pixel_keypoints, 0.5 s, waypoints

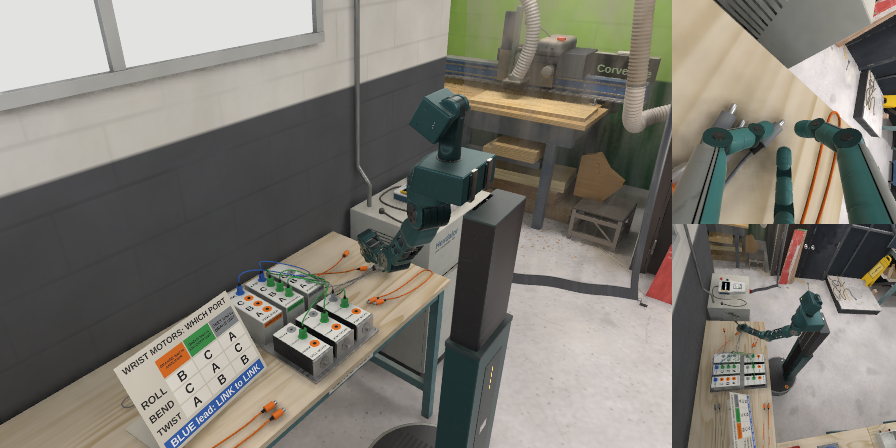R 229 172 2212, 66 49 57, 65 0 -76, 29, tips 0 -22 152, 20 11 152, -20 11 153. Base. Camera 1252, -2 -88 -48

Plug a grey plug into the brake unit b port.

R534540501547559502556559497t500500500i500500500m500500500 B500500500
